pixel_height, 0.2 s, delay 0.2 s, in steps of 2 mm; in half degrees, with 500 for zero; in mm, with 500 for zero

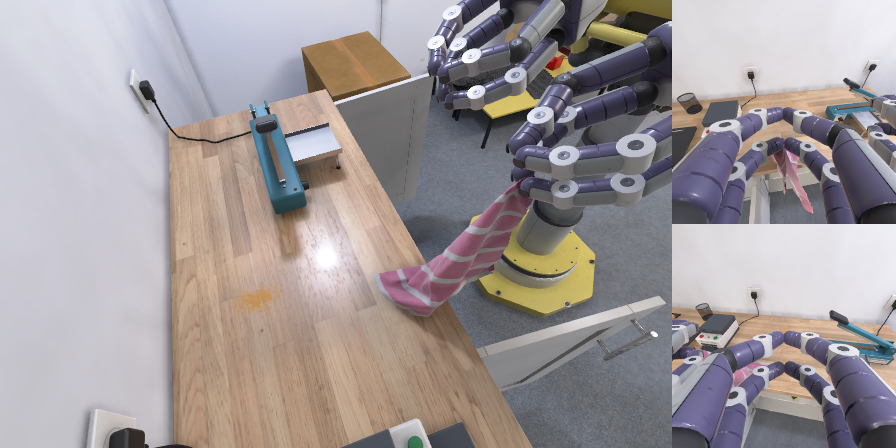R 150 288 483, -79 43 -43, -48 1 88, 0, tips 30 -11 234, 29 11 235, -29 11 235, -29 -11 234. L 210 289 296, -90 43 -12, -14 0 99, 0, tips 29 7 235, 29 -11 235, -29 -12 235, -29 12 235. Camera 1469, -7 79 60, 100 8 0

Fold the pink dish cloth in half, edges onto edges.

R451073594501500500500t500502499i500497499m500496498r500503498 L537155593500500499500t500472484i500542476m500543475r500458476
